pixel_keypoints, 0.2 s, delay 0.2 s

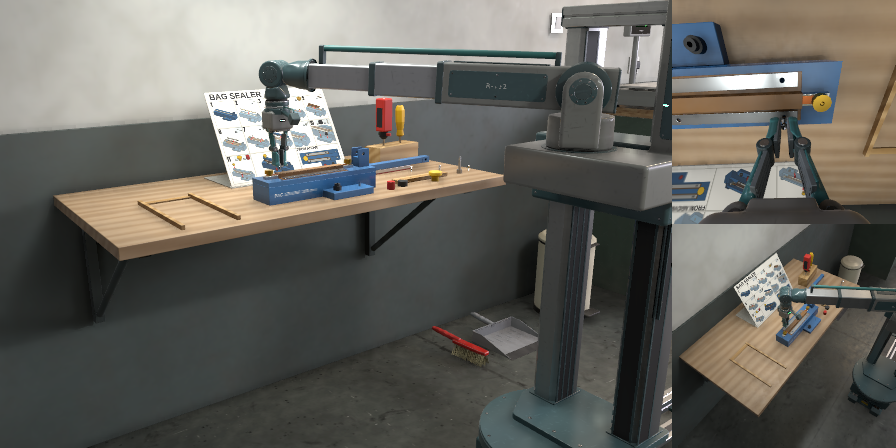R -153 -171 1735, 1 96 27, -82 17 -54, 8. Base. Camera 1227, -1 -96 -27

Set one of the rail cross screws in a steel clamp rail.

R441339500446405499439406501 B500500500
